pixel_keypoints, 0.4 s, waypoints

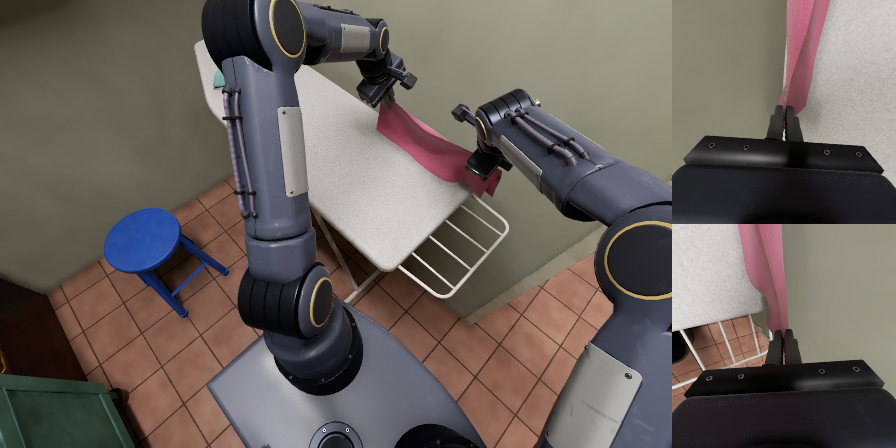R 341 -128 685, 35 16 92, 64 -76 -11, 3. L 137 -316 796, 35 17 92, -64 76 11, 3. Camera 1536, 0 -51 -86

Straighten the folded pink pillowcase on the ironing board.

R605475558609488547617473540 L502359548519386541525371534
